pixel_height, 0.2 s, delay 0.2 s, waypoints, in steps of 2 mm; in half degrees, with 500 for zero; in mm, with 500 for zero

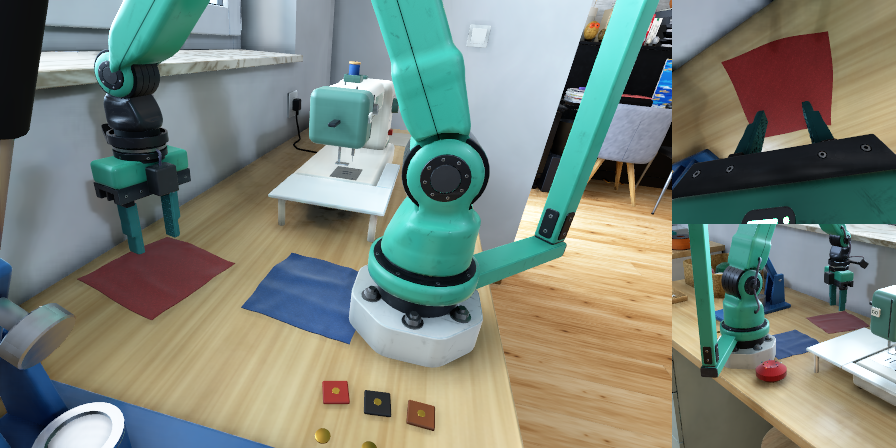R -243 275 476, 0 100 0, 47 0 88, 50. Camera 1098, 3 44 90, 100 -7 0

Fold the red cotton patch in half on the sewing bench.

R155239409500500500500
